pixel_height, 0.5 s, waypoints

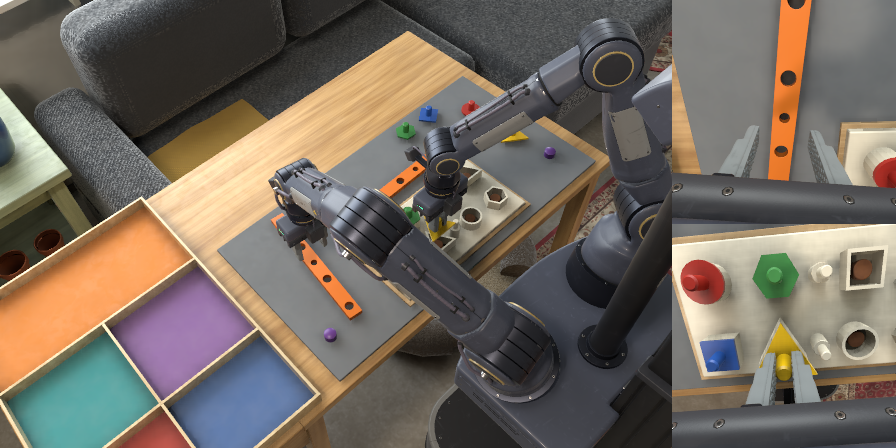R 133 1126 808, 0 100 0, 75 0 66, 15. L -137 1152 775, 1 100 0, 82 -1 57, 50. Base. Camera 1233, -6 81 59, 100 7 0

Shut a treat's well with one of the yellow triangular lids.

R438232080500500500495 L310246081 B500500500
